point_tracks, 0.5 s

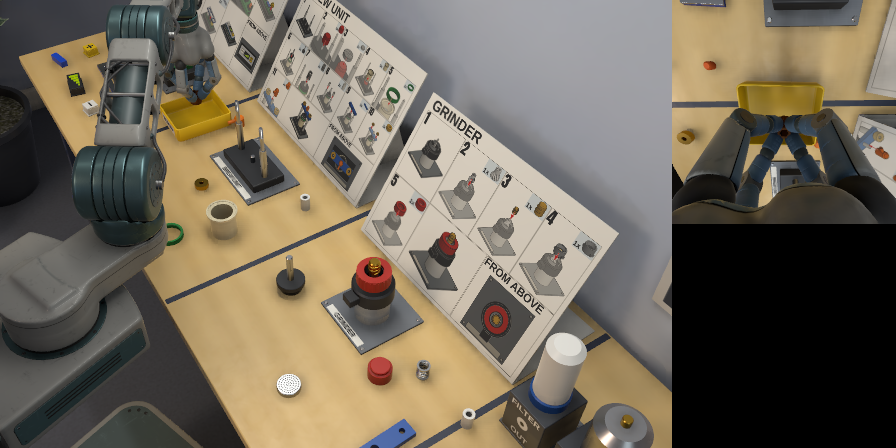R -309 -291 1656, 0 71 71, 97 17 -17, 12, tips 0 -15 156, 15 0 157, 0 16 156, -15 0 156. Base. Camera 1845, 0 -71 -71
0: (186.2, 42.1, 1.571)
1: (187.0, 89.2, 1.658)
2: (200.5, 91.2, 1.653)
3: (0.000, -0.015, 0.156)
4: (0.015, 0.000, 0.157)
5: (0.000, 0.016, 0.156)
6: (-0.015, 0.000, 0.156)
base: (0.000, 0.000, 0.000)

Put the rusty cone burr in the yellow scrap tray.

0: (185.2, 52.7, 1.583)
1: (188.4, 99.3, 1.669)
2: (196.9, 100.5, 1.666)
3: (0.000, -0.008, 0.153)
4: (0.004, 0.000, 0.151)
5: (0.000, 0.005, 0.151)
6: (-0.005, 0.000, 0.150)
